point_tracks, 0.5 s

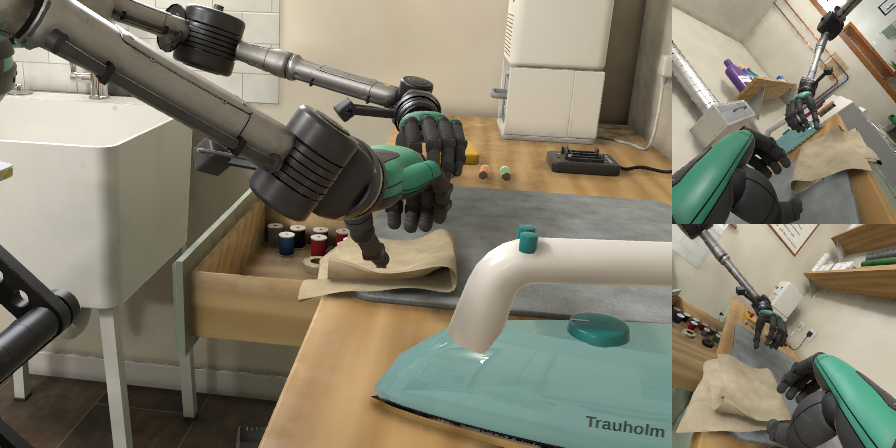R 52 12 717, 23 68 70, 42 -72 56, 33, tips 15 23 124, 21 71 125, 4 71 126, -12 72 122, -28 73 109. L 103 -44 921, 0 91 -41, -5 41 91, 38, tips 15 -20 124, 21 -73 125, 4 -73 125, -12 -74 122, -28 -75 109. Camera 471, 3 -95 -31
0: (364.1, 142.0, 0.633)
1: (378.4, 255.9, 0.702)
2: (399.1, 216.0, 0.732)
3: (0.015, 0.023, 0.124)
4: (0.021, 0.071, 0.125)
5: (0.004, 0.071, 0.126)
6: (-0.012, 0.072, 0.122)
7: (-0.028, 0.073, 0.109)
10: (413.6, 105.5, 0.970)
11: (414.7, 197.8, 0.947)
12: (421.5, 176.5, 0.894)
13: (0.015, -0.020, 0.124)
14: (0.021, -0.073, 0.125)
15: (0.004, -0.073, 0.125)
16: (-0.012, -0.074, 0.122)
17: (-0.028, -0.075, 0.109)

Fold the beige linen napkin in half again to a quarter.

0: (349.6, 127.8, 0.683)
1: (347.3, 251.7, 0.725)
2: (361.1, 223.4, 0.767)
3: (0.015, 0.023, 0.125)
4: (0.021, 0.071, 0.126)
6: (-0.012, 0.071, 0.122)
7: (-0.028, 0.074, 0.109)
10: (413.5, 105.5, 0.970)
11: (414.6, 197.9, 0.947)
12: (421.5, 176.5, 0.894)
14: (0.022, -0.073, 0.125)
17: (-0.028, -0.076, 0.110)
